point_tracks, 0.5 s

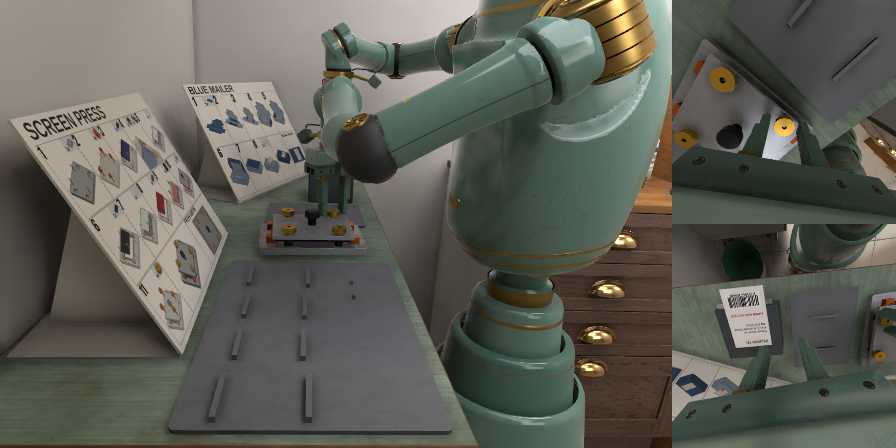R -1 -202 1173, -5 95 31, 19 31 -93, 40. L -7 -32 996, -5 95 31, 83 -14 55, 37. Base. Camera 334, 5 -95 -31
0: (337.0, 84.6, 1.135)
1: (332.3, 135.4, 1.201)
2: (337.0, 139.4, 1.145)
10: (334.6, 147.4, 0.958)
11: (343.3, 205.5, 1.011)
12: (319.6, 208.9, 0.980)
base: (0.000, 0.000, 0.000)

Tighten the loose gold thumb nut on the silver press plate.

0: (337.1, 84.5, 1.135)
1: (332.4, 135.4, 1.201)
2: (337.1, 139.3, 1.145)
10: (333.7, 141.5, 0.955)
11: (342.5, 200.1, 1.008)
12: (318.8, 203.4, 0.976)
base: (0.000, 0.000, 0.001)
